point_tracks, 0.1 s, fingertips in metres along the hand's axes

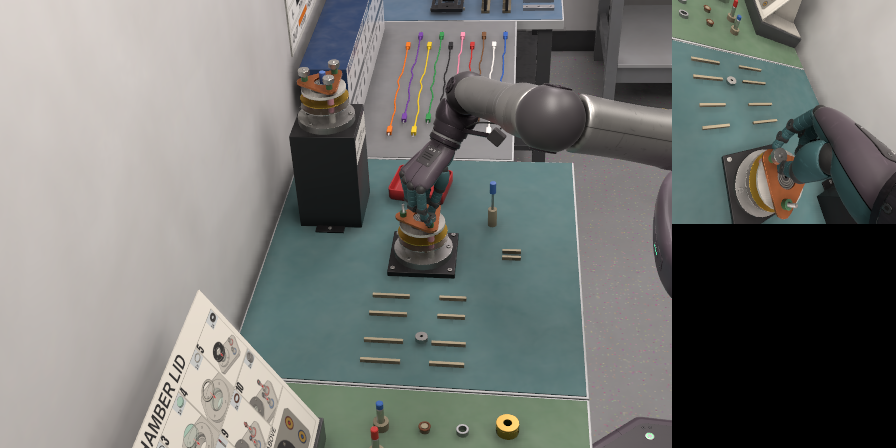R 174 -17 1763, 8 80 59, -78 42 -46, 1, tips 5 35 125, 25 59 125, 6 44 70, -10 40 63, -21 40 56. Base. Camera 1180, -8 -80 -60
0: (427.0, 160.0, 1.691)
1: (432.7, 211.7, 1.768)
2: (424.3, 216.5, 1.758)
3 thumb: (0.005, 0.035, 0.125)
4 index: (0.025, 0.059, 0.125)
5 middle: (0.006, 0.044, 0.070)
6 ring: (-0.010, 0.040, 0.063)
7 little: (-0.021, 0.040, 0.056)
base: (0.000, 0.000, 0.000)

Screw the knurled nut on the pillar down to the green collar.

0: (427.1, 159.9, 1.691)
1: (432.6, 211.7, 1.767)
2: (424.7, 216.2, 1.758)
3 thumb: (0.015, 0.041, 0.123)
4 index: (0.019, 0.053, 0.122)
6 ring: (-0.010, 0.041, 0.063)
